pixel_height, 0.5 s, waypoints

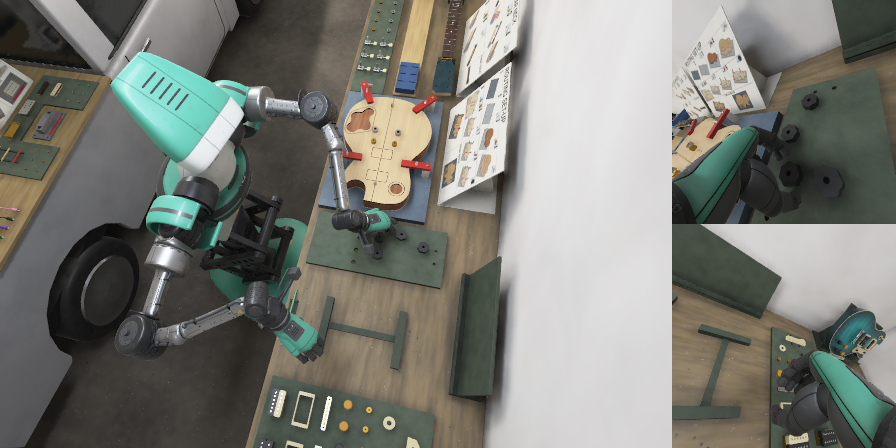R -154 1096 199, 0 100 1, 79 1 -62, 28, tips 15 25 124, 21 68 125, 4 69 125, -12 69 122, -27 71 109. L 43 1272 559, 0 100 0, -89 0 -46, 50, tips 14 -14 125, 23 -79 126, 7 -79 125, -10 -40 66, -21 -40 59. Base. Camera 1303, -7 90 43, 100 8 0

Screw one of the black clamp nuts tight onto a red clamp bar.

R308338207500500500501t500500501i499500500m500500500r500501500l500501500 L378236021500500500499t501497500i500502500m500502500r500500499l500500500 B500500500
